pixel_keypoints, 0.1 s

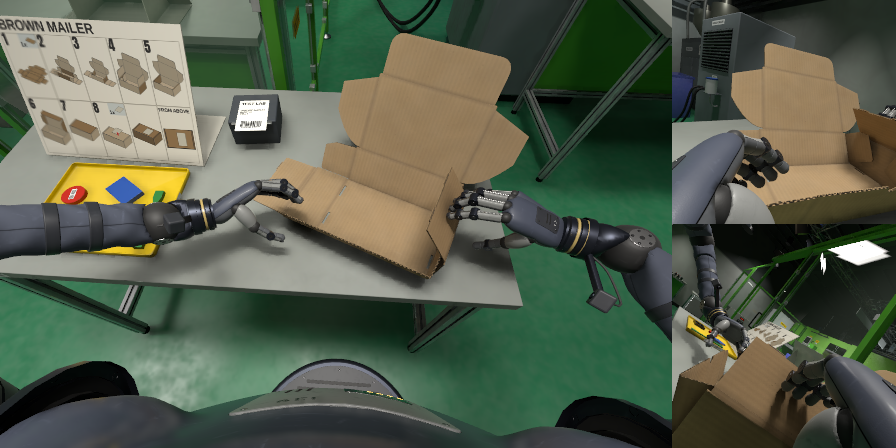R 241 10 547, -64 13 76, -65 -62 -44, 82, tips 15 -2 125, 21 95 125, 4 95 125, -13 95 121, -27 96 107. L -95 -14 589, 83 42 37, -41 91 -11, 67, tips 15 -5 124, 21 -86 125, 4 -87 125, -12 -87 122, -28 -87 109. Camera 1373, 0 -53 -85

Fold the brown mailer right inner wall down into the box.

R706493500641530498618483503t500500500i500501500m500499500r500500500l500500500 L406456518455518519468475515t500488500i500513500m500512500r500512500l500512500
